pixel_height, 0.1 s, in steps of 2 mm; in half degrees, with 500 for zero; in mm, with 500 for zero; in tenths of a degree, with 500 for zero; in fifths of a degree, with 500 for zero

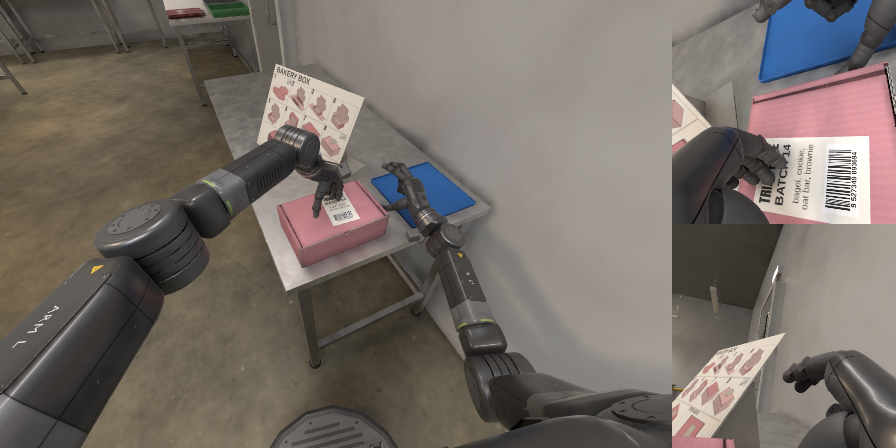R 138 492 588, -64 39 66, 10 -81 57, 96, tips 16 -8 122, 24 106 124, 6 106 125, -10 41 65, -21 39 59. L -21 499 527, -7 99 -12, -54 -14 -83, 79, tips 15 2 124, 20 -96 126, 2 -88 125, -12 -96 122, -28 -96 107. Base. Head -12 46. Camera 1403, 0 74 67, 100 0 0

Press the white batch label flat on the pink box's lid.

R383187455500500500500t502499499i500500500m500500500r500500499l500500500 L333203449499500501508t500500500i500499500m502486500l500499500 B500500500
